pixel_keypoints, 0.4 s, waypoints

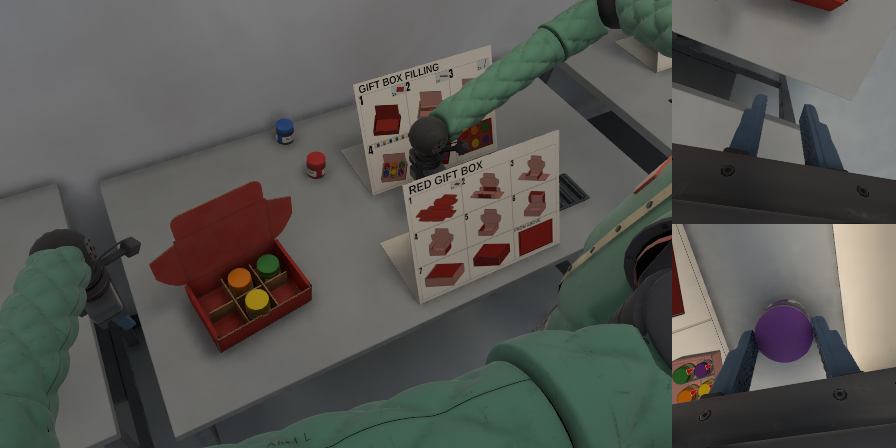R 241 -92 1358, 15 52 84, 44 73 -53, 52. L -384 163 939, 8 54 84, 57 66 -48, 32. Base. Camera 1076, 4 -61 -80

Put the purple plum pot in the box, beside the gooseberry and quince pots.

R593389481587421480599447484 L257589500 B500500500
